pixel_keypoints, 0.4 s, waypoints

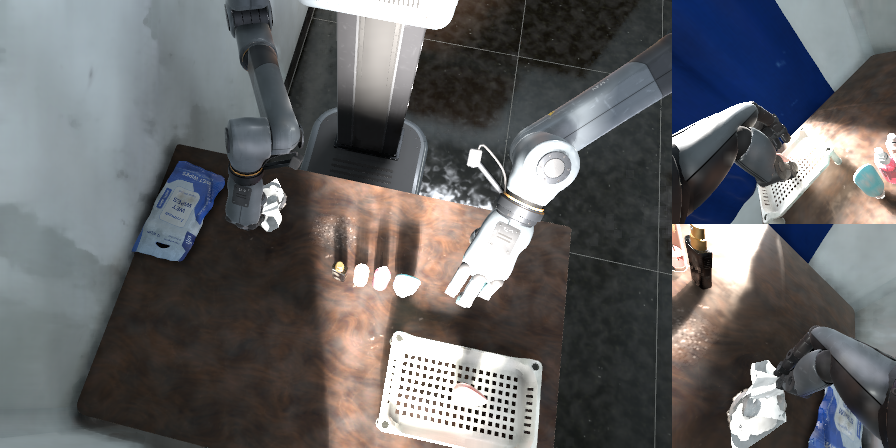R -164 -19 1046, 4 13 99, -29 95 -12, 0, tips 13 39 124, 24 50 125, 6 49 126, -13 48 121. L 201 88 783, -11 55 83, 45 -71 53, 30, tips 17 -23 123, 26 -70 124, 6 -70 125, -13 -40 66. Camera 1019, 0 -34 -94

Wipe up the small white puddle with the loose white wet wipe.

R410482512424488511421502511t504508498i500496498m500496498r500500500 L653523500631562502620602498t500500500i500500500m500500500r500500500
